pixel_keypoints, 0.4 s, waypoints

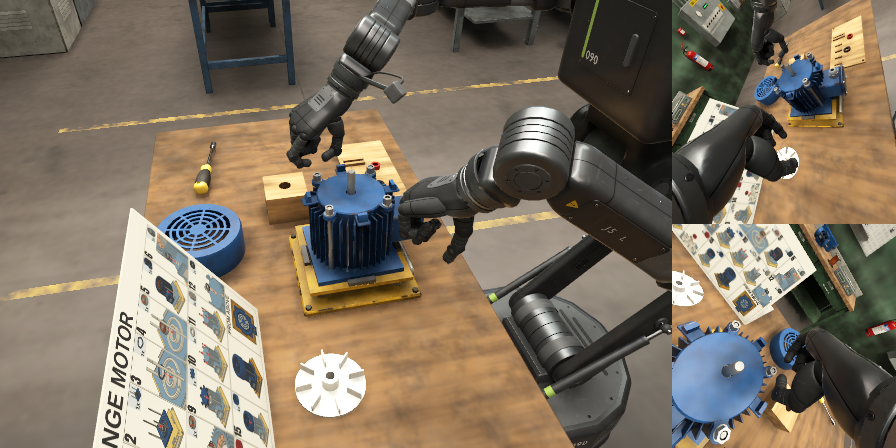R -36 -107 893, -5 70 72, -86 33 -38, 10, tips 18 29 107, 18 65 108, 6 44 74, -10 40 66, -22 39 58. L 132 28 683, 1 77 64, 72 43 -54, 22, tips 15 -21 124, 15 -72 125, 6 -44 74, -10 -40 66, -21 -39 59. Base. Camera 702, -1 -77 -64

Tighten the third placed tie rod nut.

R480304482484391483473398485t500500500i500500501m500500500r500500500l501500501 L606420500607539502584520498t500500500i500499500m500500500r500500500l500500500 B500500500
